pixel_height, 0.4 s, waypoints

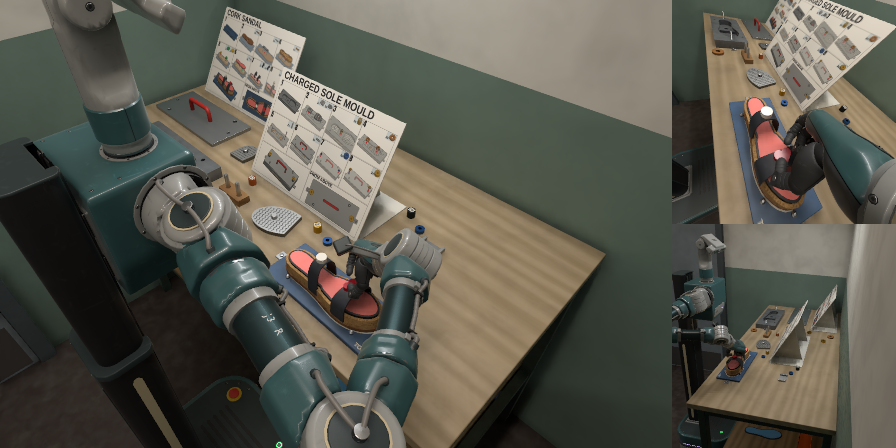R 21 679 573, -37 93 -1, -4 0 100, 12, tips 17 27 107, 18 64 108, 6 43 74, -10 40 66, -22 39 60. Base. Camera 772, 0 68 74, 100 1 0

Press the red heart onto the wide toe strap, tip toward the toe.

R348285081500500500491t500506500i501492500m500500499r500500499l500500500 B500500500
